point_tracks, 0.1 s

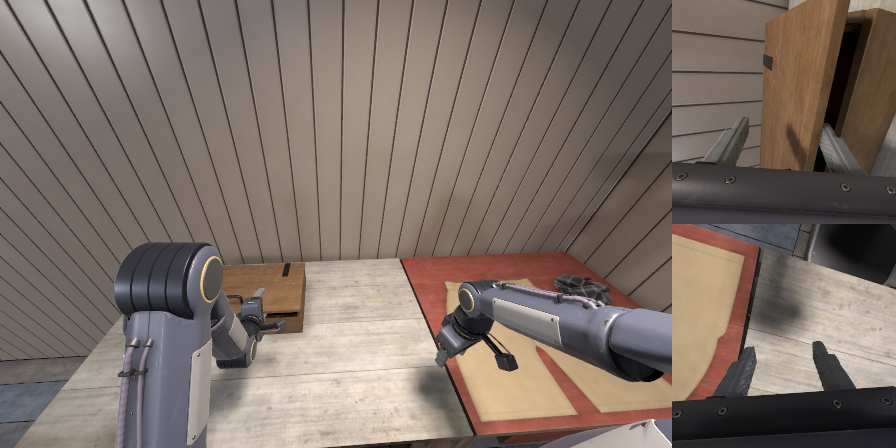R 289 330 564, 0 83 56, -91 23 -34, 59. L -241 258 731, -7 -14 99, 3 99 14, 73. Base. Camera 795, 0 -83 -56
0: (465.4, 327.0, 0.496)
1: (461.1, 347.5, 0.577)
2: (437.8, 360.9, 0.550)
10: (249.8, 323.5, 0.613)
11: (262.2, 315.3, 0.738)
12: (260.0, 288.6, 0.724)
base: (0.000, 0.000, 0.000)

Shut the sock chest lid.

0: (465.6, 327.1, 0.496)
1: (461.2, 347.6, 0.577)
2: (437.9, 361.0, 0.550)
10: (250.0, 327.1, 0.614)
11: (262.4, 318.2, 0.739)
12: (260.2, 291.8, 0.726)
